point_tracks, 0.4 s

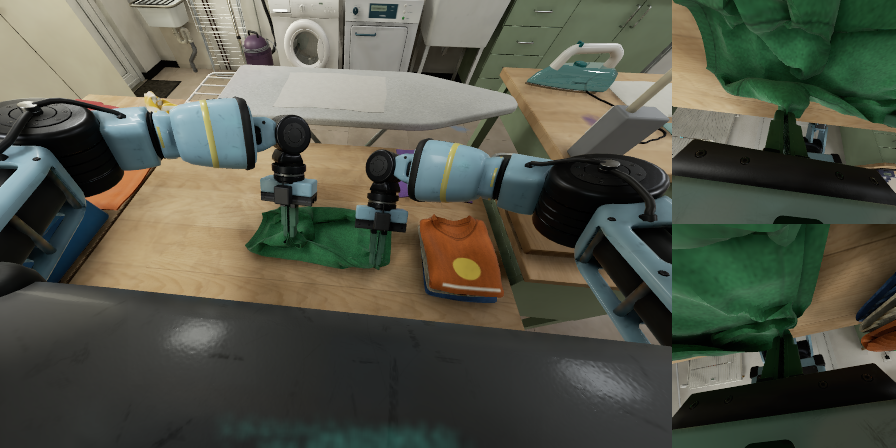R 92 81 526, -9 98 18, 99 10 -7, 4. L -106 16 519, -7 92 40, 98 13 -14, 4. Base. Head 6 57. Camera 1331, 0 -54 -84
0: (380.5, 207.0, 0.505)
1: (369.1, 257.1, 0.527)
2: (379.2, 258.3, 0.525)
10: (288.4, 178.2, 0.472)
11: (294.2, 230.4, 0.517)
12: (284.4, 229.0, 0.521)
base: (0.000, 0.000, 0.000)
head: (0.099, 1.001)

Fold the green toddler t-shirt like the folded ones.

0: (378.5, 205.5, 0.535)
1: (368.4, 254.7, 0.539)
2: (378.4, 255.8, 0.537)
10: (293.9, 178.0, 0.517)
11: (297.5, 228.1, 0.549)
12: (288.2, 226.8, 0.553)
